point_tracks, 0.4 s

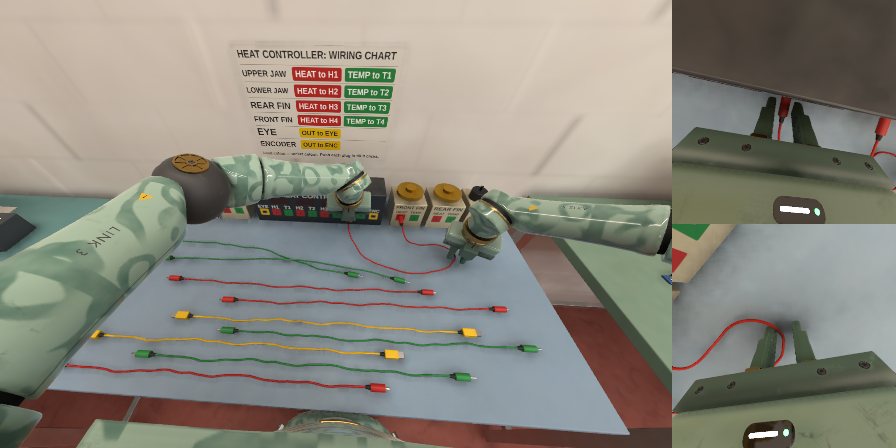R 335 91 620, 8 55 83, 88 35 -32, 23. L 37 -23 677, 4 34 94, 100 3 -5, 23. Base. Camera 536, 0 -68 -73
0: (474.8, 233.7, 0.521)
1: (447.7, 252.7, 0.627)
2: (464.2, 258.9, 0.614)
10: (348.0, 197.8, 0.565)
11: (354.5, 215.8, 0.676)
12: (340.3, 215.3, 0.679)
base: (0.000, 0.000, 0.000)

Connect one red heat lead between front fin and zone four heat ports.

0: (480.8, 227.9, 0.493)
1: (451.8, 247.6, 0.602)
2: (471.7, 256.3, 0.583)
10: (341.3, 188.3, 0.521)
11: (349.1, 208.6, 0.634)
12: (331.5, 209.2, 0.633)
